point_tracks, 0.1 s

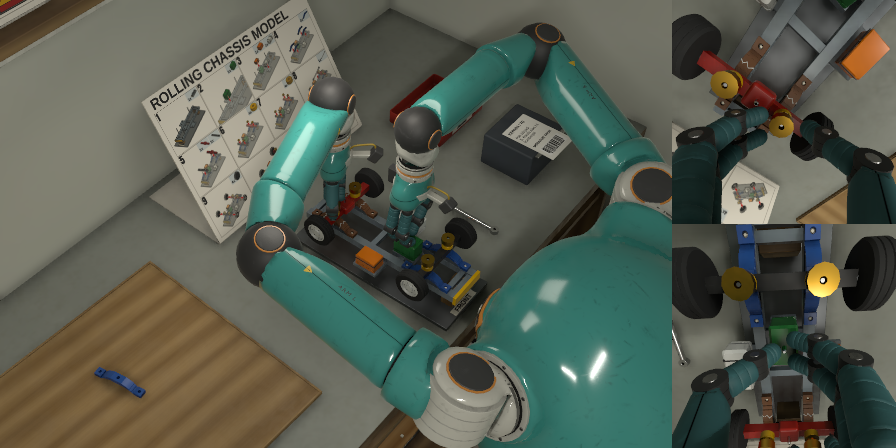R 126 14 1611, 1 67 74, -62 58 -52, 5, tips 0 -11 145, 12 10 146, -12 11 146. L -4 -37 1646, 1 67 74, -4 74 -67, 29, tips 0 23 145, 12 -22 147, -12 -23 147. Base. Camera 1315, -1 -67 -74
0: (412.4, 181.8, 1.522)
1: (412.6, 226.9, 1.617)
2: (404.3, 235.4, 1.604)
3: (0.000, -0.011, 0.145)
4: (0.012, 0.010, 0.146)
5: (-0.012, 0.011, 0.146)
10: (331.9, 152.0, 1.558)
11: (332.1, 212.2, 1.630)
12: (333.3, 191.9, 1.663)
13: (0.000, 0.023, 0.145)
14: (0.012, -0.022, 0.147)
15: (-0.012, -0.023, 0.147)
base: (0.000, 0.000, 0.000)

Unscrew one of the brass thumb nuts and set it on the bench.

0: (412.2, 186.3, 1.532)
1: (413.3, 230.5, 1.628)
2: (404.0, 240.0, 1.613)
3: (0.000, -0.015, 0.147)
4: (0.012, 0.009, 0.147)
5: (-0.012, 0.010, 0.147)
10: (331.9, 152.4, 1.560)
11: (332.2, 212.6, 1.632)
12: (333.3, 192.3, 1.665)
14: (0.012, -0.022, 0.146)
